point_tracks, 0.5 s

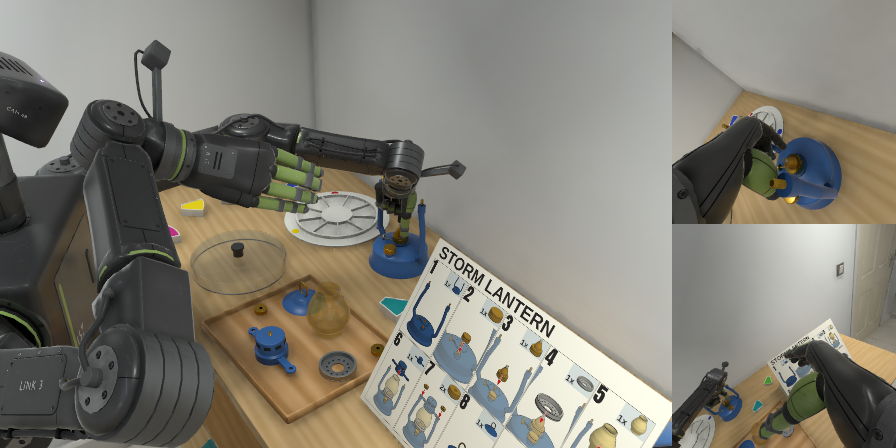R -81 -68 907, 30 11 95, 94 15 -32, 96, tips 15 -12 123, 21 106 124, 4 106 125, -13 107 122, -28 104 102. L 137 1 1469, 2 85 53, 3 53 -85, 27, tips 15 -18 125, 15 -75 126, 7 -44 74, -10 -40 66, -21 -39 60. Base. Camera 870, -2 -85 -53
0: (229.7, 150.1, 0.793)
1: (230.7, 163.8, 0.925)
2: (313.6, 175.6, 0.888)
3: (0.015, -0.012, 0.123)
4: (0.021, 0.106, 0.124)
5: (0.004, 0.106, 0.125)
6: (-0.013, 0.107, 0.122)
7: (-0.028, 0.104, 0.102)
10: (403.3, 171.9, 1.405)
11: (402.7, 229.6, 1.449)
12: (400.2, 217.6, 1.489)
13: (0.015, -0.018, 0.125)
14: (0.015, -0.075, 0.126)
15: (0.007, -0.044, 0.074)
16: (-0.010, -0.040, 0.066)
17: (-0.021, -0.039, 0.060)
base: (0.000, 0.000, 0.000)

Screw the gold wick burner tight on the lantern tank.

0: (229.4, 149.8, 0.793)
1: (230.5, 163.6, 0.925)
2: (313.4, 175.3, 0.888)
10: (404.1, 161.9, 1.394)
11: (403.4, 220.4, 1.438)
12: (400.8, 208.6, 1.477)
